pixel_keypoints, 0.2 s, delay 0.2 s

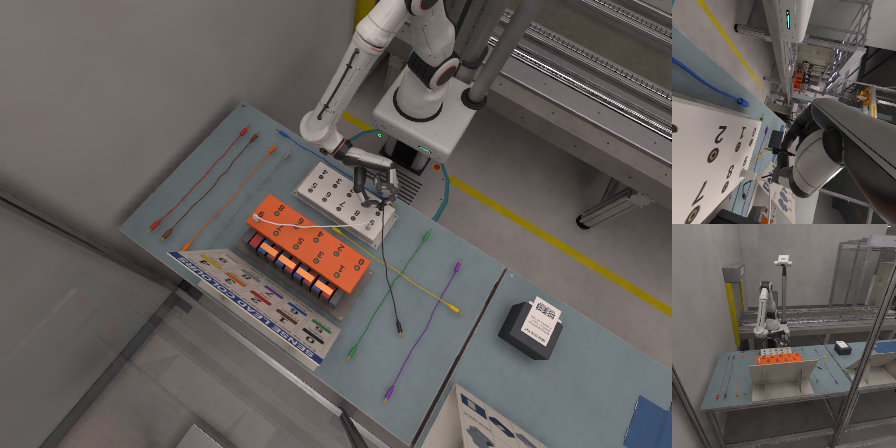R 138 -49 1096, 23 96 14, 96 -25 11, 0, tips 24 50 155, 26 78 157, 9 63 95, -14 59 84, -31 58 76. Base. Camera 1113, 5 -35 -94

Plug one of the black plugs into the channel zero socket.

R536419511541479519548477518t501508496i502491495m500501495r499501496l500501496 B500500500
